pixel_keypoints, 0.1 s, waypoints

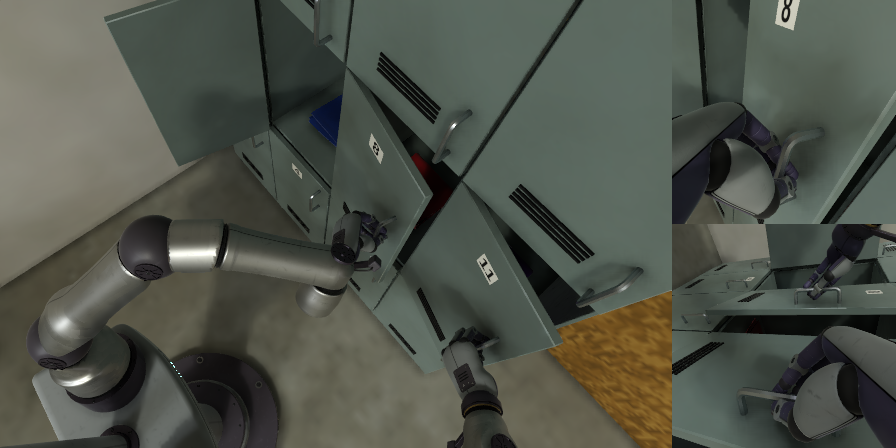R 277 248 926, 56 -11 82, -57 -78 27, 0, tips 17 48 134, 23 62 138, 6 56 134, -12 55 132. L 96 22 1010, 65 9 75, 27 90 -34, 0, tips 17 -48 134, 23 -57 136, 6 -61 137, -12 -59 133. Camera 1931, 6 -38 -92

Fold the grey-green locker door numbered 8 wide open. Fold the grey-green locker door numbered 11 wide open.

R582712486606701491602686492t503524489i498478490m500497499r500504502 L474503494512528490512515491t503477489i499514494m500509496r500503499
